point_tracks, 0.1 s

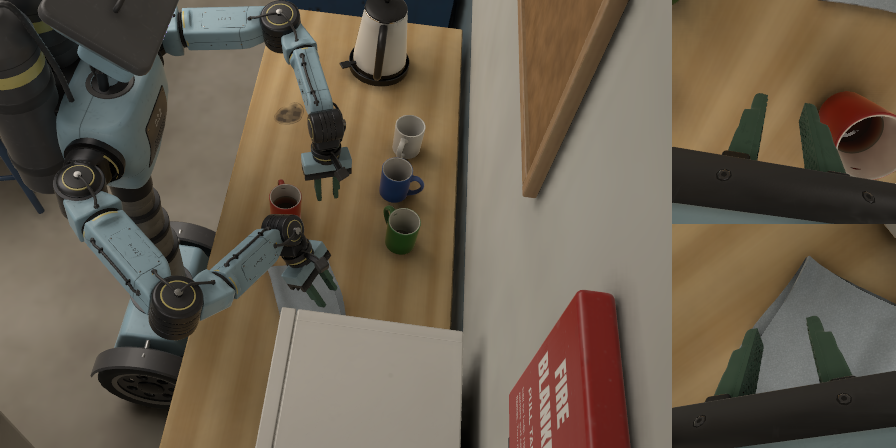R -23 160 1665, 43 71 56, -51 71 -50, 40. L -21 -74 1768, 1 69 72, -98 16 -14, 30. Camera 2393, 5 -56 -82
0: (300.7, 257.2, 1.598)
1: (331.6, 283.1, 1.680)
2: (318.1, 302.9, 1.650)
10: (325.3, 155.2, 1.681)
11: (316.2, 194.2, 1.764)
12: (336.3, 191.1, 1.771)

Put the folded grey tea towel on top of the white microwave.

0: (283.2, 252.2, 1.611)
1: (315.9, 269.0, 1.703)
2: (310.5, 291.1, 1.670)
10: (324.1, 130.9, 1.697)
11: (314.7, 170.6, 1.781)
12: (334.7, 167.7, 1.788)
